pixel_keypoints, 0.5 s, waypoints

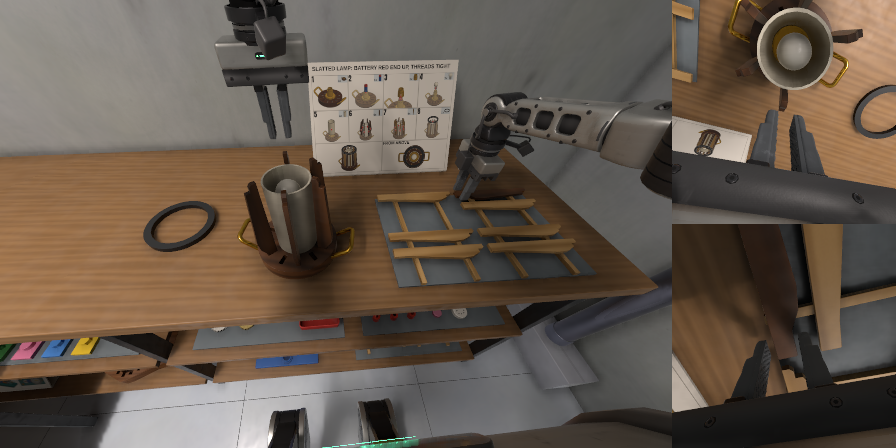R 340 -90 613, 0 67 74, 7 74 -67, 31. L -94 -158 380, 1 66 75, -99 10 -8, 14. Base. Head -5 48. Camera 427, 0 -67 -74

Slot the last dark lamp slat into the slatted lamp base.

R644393508622448491624455524 L425223503433359501453357501 B500500500
